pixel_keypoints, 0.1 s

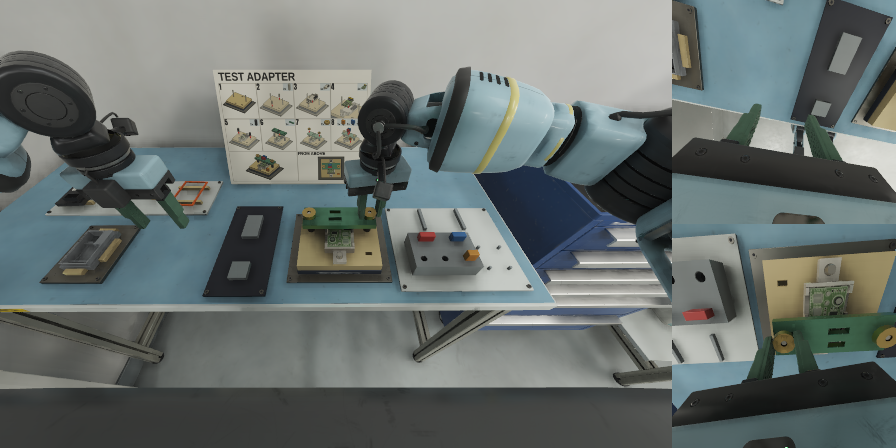R 73 -27 486, 0 64 77, -98 13 -11, 27. L -314 -6 403, 0 64 77, 100 0 1, 62. Base. Head 0 50. Camera 1307, 0 -64 -77

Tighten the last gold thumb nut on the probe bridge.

R540410500537482490528478510 L275408498 B500500500 E500499
